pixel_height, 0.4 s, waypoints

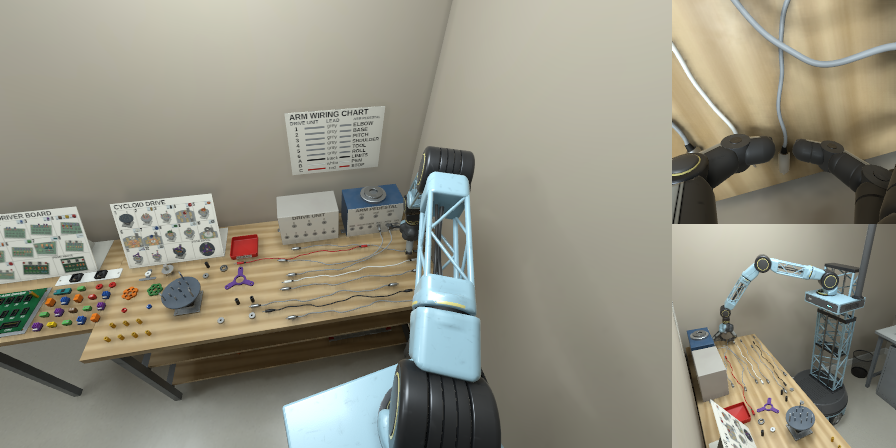R 344 1039 870, 9 100 3, 21 -5 98, 17, tips 0 -21 158, 30 124 157, 0 19 160, -30 123 158. Base. Camera 1074, 0 71 70, 100 0 0

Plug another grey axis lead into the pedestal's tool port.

R407247027501500500501t500500500i500500500m500500500r500501498 B500500500
